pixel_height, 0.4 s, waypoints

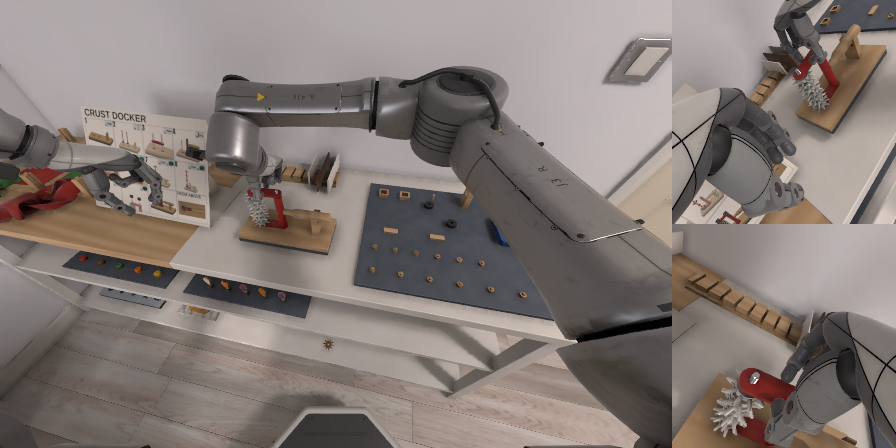R -183 385 489, -13 99 9, 23 -6 97, 11, tips 17 32 123, 18 69 124, 7 49 68, -11 46 61. L -402 328 376, 0 100 0, -63 0 -78, 30, tips 15 -28 135, 26 -74 136, 7 -74 135, -11 -44 71. Base. Head 0 46. Camera 531, 0 72 70, 100 0 0

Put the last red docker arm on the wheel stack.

R263191144500500500489t501508498i501492497m500500500r500500500 L140202203500500500499t500500500r500500500 B500500500 E500500
